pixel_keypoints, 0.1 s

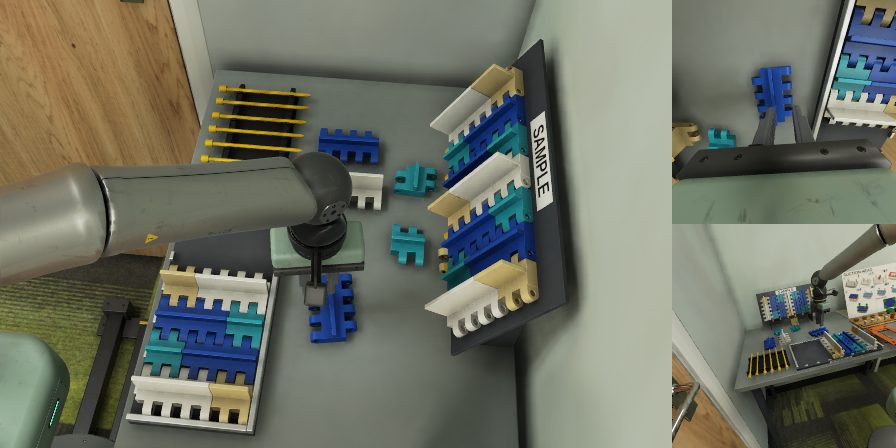R -23 82 894, -1 54 84, -100 7 -5, 22. Base. Camera 1695, 0 -54 -84

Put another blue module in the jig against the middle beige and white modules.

R492536524508600521477603522 B500500500
